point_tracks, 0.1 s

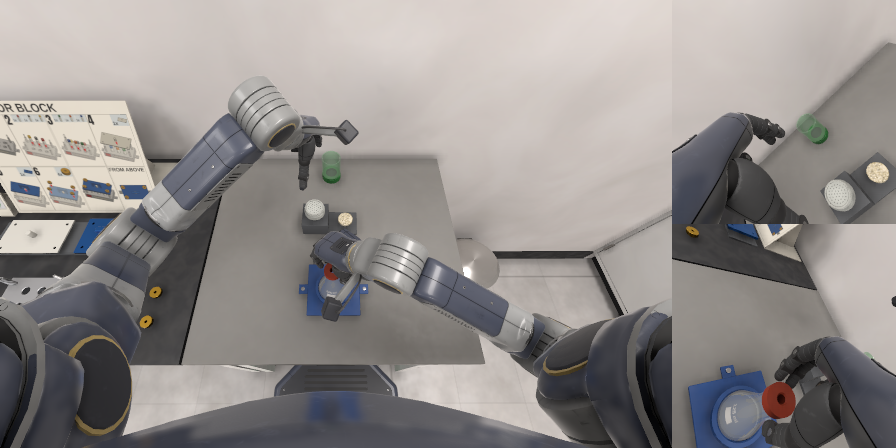R -7 98 602, 0 50 87, -71 -61 35, 43, tips 15 17 124, 24 75 126, 6 74 125, -10 42 57, -22 41 52. L -55 -129 589, 0 50 87, -17 86 -49, 96, tips 15 12 123, 23 -106 124, 6 -106 125, -10 -40 66, -21 -39 59. Base. Head 0 60. Camera 704, 0 -50 -87
0: (330.9, 244.7, 0.498)
1: (342.3, 279.2, 0.591)
2: (321.4, 259.4, 0.613)
3: (0.015, 0.017, 0.124)
4: (0.024, 0.075, 0.126)
5: (0.006, 0.074, 0.125)
6: (-0.010, 0.042, 0.057)
7: (-0.022, 0.041, 0.052)
10: (302.8, 112.7, 0.485)
11: (302.1, 182.8, 0.561)
12: (314.1, 140.9, 0.618)
13: (0.015, 0.012, 0.123)
14: (0.023, -0.106, 0.124)
15: (0.006, -0.106, 0.125)
16: (-0.010, -0.040, 0.066)
17: (-0.021, -0.039, 0.059)
base: (0.000, 0.000, 0.000)
head: (0.000, 1.047)

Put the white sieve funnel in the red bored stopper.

0: (330.9, 244.8, 0.498)
1: (344.3, 281.1, 0.589)
2: (319.5, 257.6, 0.615)
3: (0.015, 0.012, 0.124)
4: (0.024, 0.082, 0.126)
5: (0.006, 0.081, 0.125)
6: (-0.010, 0.040, 0.064)
7: (-0.021, 0.039, 0.058)
10: (302.7, 112.7, 0.485)
11: (302.0, 182.8, 0.561)
12: (314.0, 140.9, 0.617)
